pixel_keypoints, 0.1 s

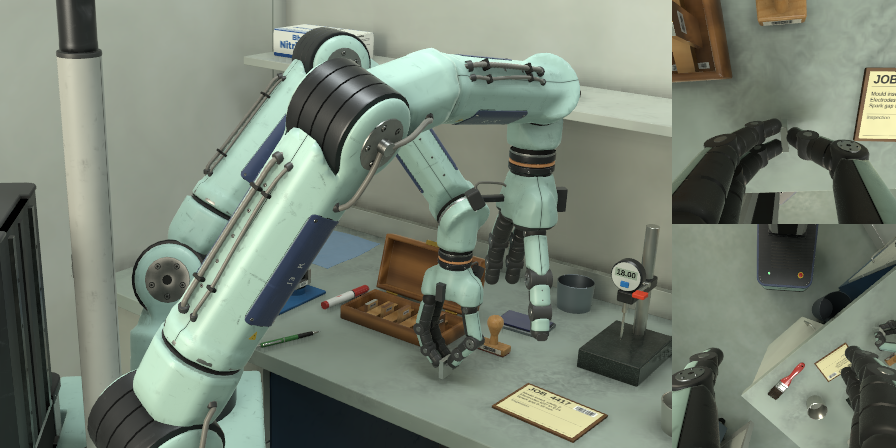R 250 98 1302, -2 94 33, -10 -33 94, 152, tips 0 -92 177, 15 90 178, -15 90 178. L 201 237 1736, -3 94 34, 78 24 -58, 4, tips 0 14 176, 15 -12 178, -15 -12 178. Camera 1703, 2 -94 -33

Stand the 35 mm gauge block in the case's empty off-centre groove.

R689481500 L615577495615671496606665495t500486494i500512495m500512495
